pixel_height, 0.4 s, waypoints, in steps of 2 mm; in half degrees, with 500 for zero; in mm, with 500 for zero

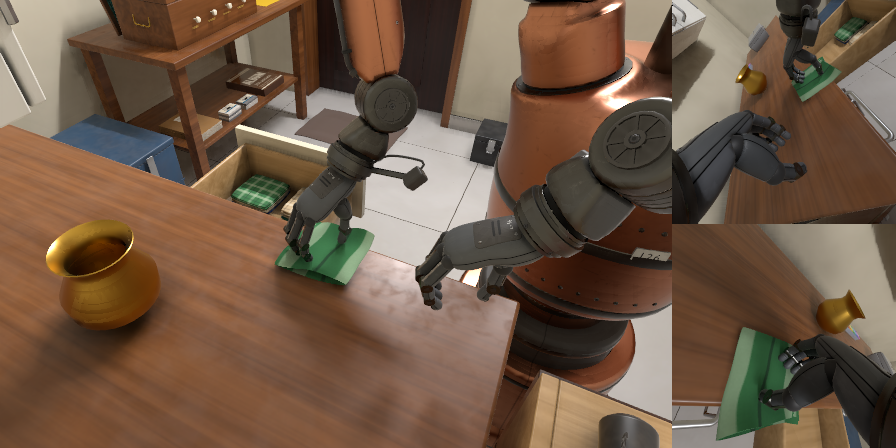R -19 442 443, 2 100 1, -84 2 -54, 45, tips 13 10 104, 17 68 105, 3 67 105, -10 67 102. L 131 366 299, 0 100 1, 99 0 -17, 36, tips 12 -15 104, 17 -64 105, 3 -64 105, -11 -64 102. Camera 1319, 0 67 74, 100 1 0

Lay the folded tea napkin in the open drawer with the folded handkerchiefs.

R324241441500499500489t500511499i500494500m500498500r500496500 L459288476500500500501t500500500i500500500m500500500r499501500
